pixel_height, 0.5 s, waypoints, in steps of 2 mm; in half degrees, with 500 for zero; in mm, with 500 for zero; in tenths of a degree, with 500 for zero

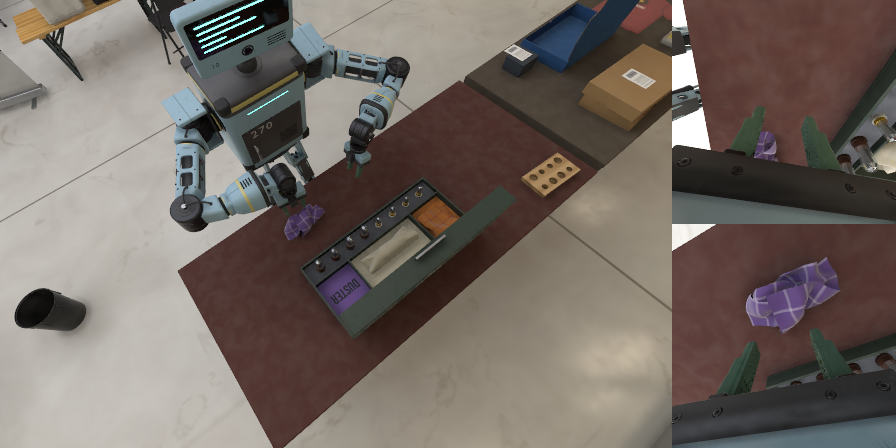R -253 1062 614, 0 100 0, 89 0 46, 60. L -20 1088 797, -16 98 -13, 61 0 -79, 44. Base. Camera 2036, -8 89 45, 100 9 0

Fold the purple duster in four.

R294207487 L353169474 B485446500
